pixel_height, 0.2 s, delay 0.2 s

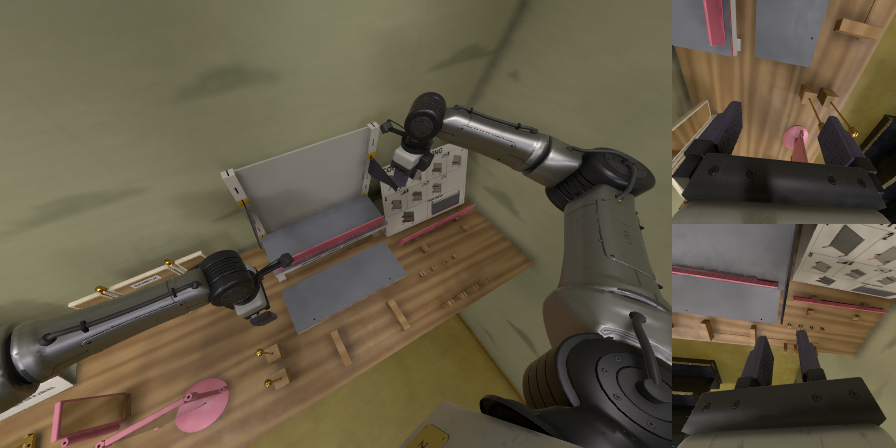R 188 452 438, 1 100 0, 70 -1 72, 31. L -181 555 134, 6 100 3, 45 0 -89, 94. Head -35 58. Camera 839, 0 85 53, 100 0 0

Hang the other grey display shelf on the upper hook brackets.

R415187385499473500558 L263300259 E501500
